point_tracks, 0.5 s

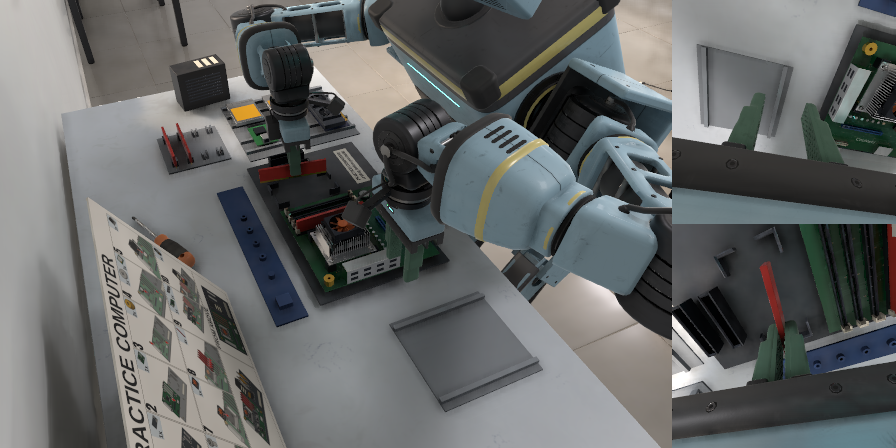R -81 -111 1100, 1 75 66, 26 64 -73, 5. L 93 52 796, 2 74 67, -40 -61 68, 39. Base. Camera 732, -2 -75 -66
0: (289.4, 111.8, 1.021)
1: (292.3, 162.4, 1.109)
2: (294.8, 169.6, 1.091)
10: (406.9, 193.9, 0.716)
11: (391.5, 246.9, 0.816)
12: (411.7, 274.2, 0.776)
base: (0.000, 0.000, 0.000)

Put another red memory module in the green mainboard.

0: (308.7, 123.6, 0.993)
1: (309.4, 175.0, 1.080)
2: (314.2, 182.0, 1.064)
